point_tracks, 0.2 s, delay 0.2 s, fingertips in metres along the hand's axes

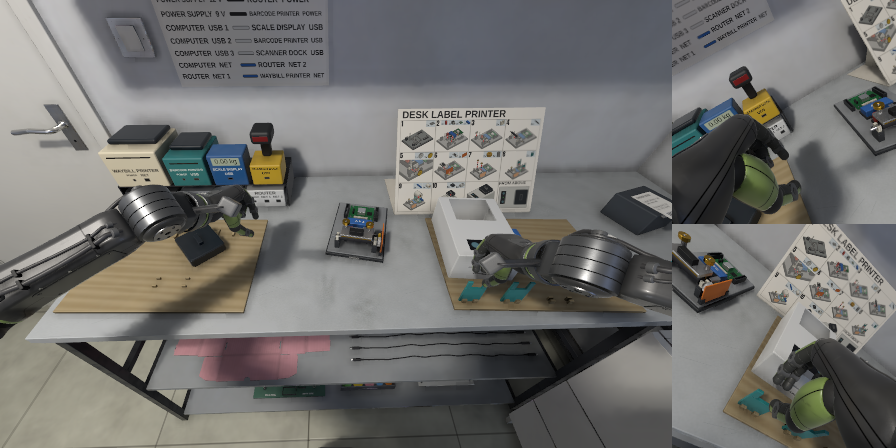R 299 102 557, 0 66 75, 2 -75 66, 17, tips 15 31 124, 24 63 126, 7 63 126, -10 40 66, -22 39 59. L -183 -2 598, 26 53 81, -8 85 -52, 17, tips 15 -24 124, 15 -69 126, 6 -44 74, -10 -41 66, -21 -39 60. Base. Head 0 43. Camera 1383, 0 -73 -69
0: (511.5, 236.2, 0.467)
1: (486.5, 281.7, 0.544)
2: (480.2, 265.6, 0.569)
3 thumb: (0.015, 0.031, 0.124)
4 index: (0.024, 0.063, 0.126)
5 middle: (0.007, 0.063, 0.126)
6 ring: (-0.010, 0.040, 0.066)
7 little: (-0.022, 0.039, 0.059)
10: (217.0, 187.1, 0.501)
11: (248.6, 229.2, 0.589)
12: (252.7, 214.9, 0.608)
13 thumb: (0.015, -0.024, 0.124)
14 index: (0.015, -0.069, 0.126)
15 middle: (0.006, -0.044, 0.074)
16 ring: (-0.010, -0.041, 0.066)
17 little: (-0.021, -0.039, 0.060)
base: (0.000, 0.000, 0.000)
head: (0.000, 0.758)

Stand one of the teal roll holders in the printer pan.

0: (502.7, 249.6, 0.490)
1: (480.0, 291.6, 0.567)
2: (474.4, 275.7, 0.592)
7 little: (-0.021, 0.039, 0.059)
13 thumb: (0.015, -0.025, 0.124)
15 middle: (0.006, -0.043, 0.074)
